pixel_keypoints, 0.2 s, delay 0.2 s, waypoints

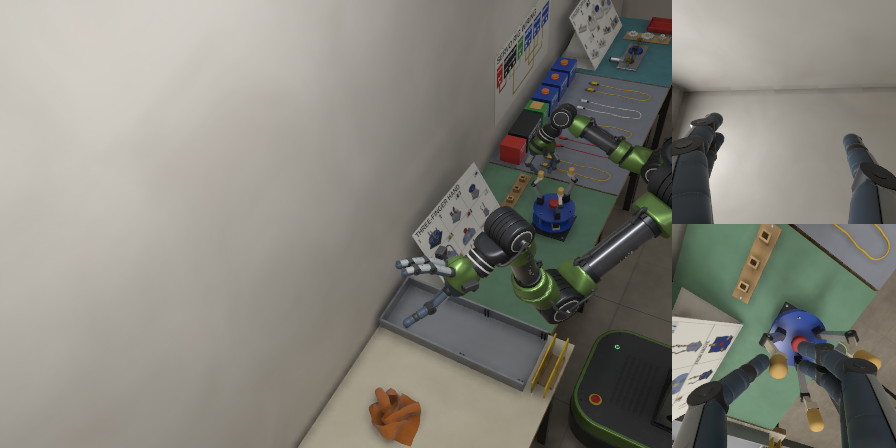R 751 -200 2098, 25 66 70, 97 -19 -17, 30, tips 0 -24 145, 12 23 147, -12 23 147. L 139 139 1117, -93 31 -21, 13 78 61, 126, tips 0 75 145, 12 -74 147, -12 -74 146. Base. Camera 2592, -20 -66 -72

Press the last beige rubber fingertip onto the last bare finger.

R703379500698418500709415501t500501500i500500500m500500500 L624574500i500500500m500499500 B500500500
